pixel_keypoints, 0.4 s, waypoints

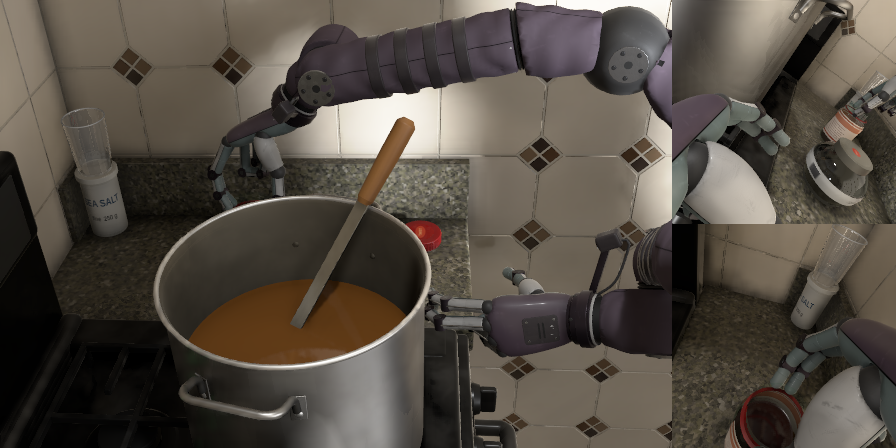R -123 -27 1181, -6 93 36, -90 -20 38, 55, tips 15 6 140, 24 75 141, 6 79 141, -9 32 70, -23 32 62. L 177 81 1054, -37 -19 91, 91 -27 31, 100, tips 15 15 140, 23 -100 141, 6 -100 140, -9 -32 71, -22 -32 63. Camera 1668, -5 -82 -57

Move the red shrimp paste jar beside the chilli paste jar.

R416350500433477502396464498t501516499i499493499m500492498r500500498l500500499 L689633500676572501594615499t500501500i500500500m500500500r500500500l500500499
